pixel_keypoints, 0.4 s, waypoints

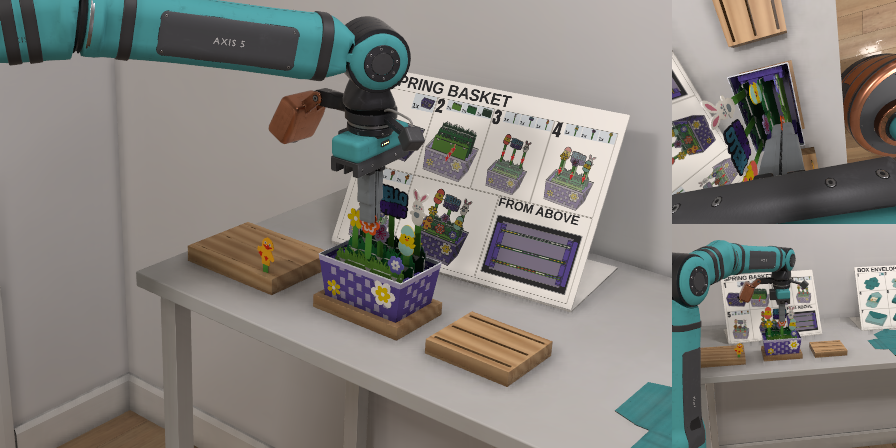R 47 -17 1540, 0 91 42, -64 32 -70, 0. Camera 735, 3 -92 -38

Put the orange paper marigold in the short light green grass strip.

R534379506537496505530502508
